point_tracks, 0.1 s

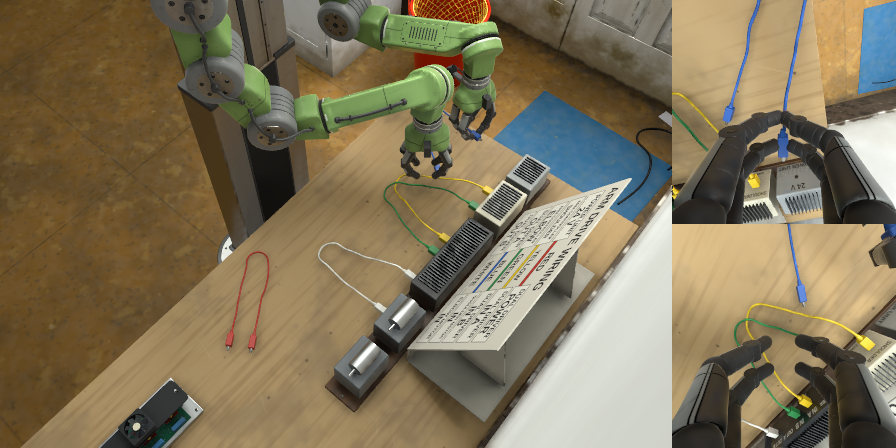R 201 -126 1405, 10 53 84, 99 0 -11, 25, tips 18 -20 147, 18 20 147, -18 20 147, -18 -20 147. L 318 -226 1485, 10 56 82, 85 -48 23, 0, tips 18 1 146, 18 -8 147, -18 -12 145, -18 10 145. Base. Camera 1240, -3 -52 -85
0: (426.1, 131.7, 1.304)
1: (414.7, 166.7, 1.407)
2: (434.9, 166.4, 1.402)
3: (0.018, -0.020, 0.147)
4: (0.018, 0.020, 0.147)
5: (-0.018, 0.020, 0.147)
6: (-0.018, -0.020, 0.147)
10: (473.7, 90.1, 1.387)
11: (472.8, 125.6, 1.488)
12: (466.1, 129.4, 1.483)
13: (0.018, 0.001, 0.146)
14: (0.018, -0.008, 0.147)
15: (-0.018, -0.012, 0.145)
16: (-0.018, 0.010, 0.145)
base: (0.000, 0.000, 0.000)

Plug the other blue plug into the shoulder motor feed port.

0: (429.8, 117.6, 1.328)
1: (420.7, 153.2, 1.432)
2: (440.4, 150.5, 1.428)
5: (-0.018, 0.021, 0.147)
10: (486.1, 78.4, 1.401)
11: (484.8, 113.2, 1.504)
12: (479.9, 118.3, 1.497)
13: (0.018, -0.032, 0.121)
14: (0.018, 0.039, 0.108)
15: (-0.018, 0.032, 0.113)
16: (-0.018, -0.032, 0.113)
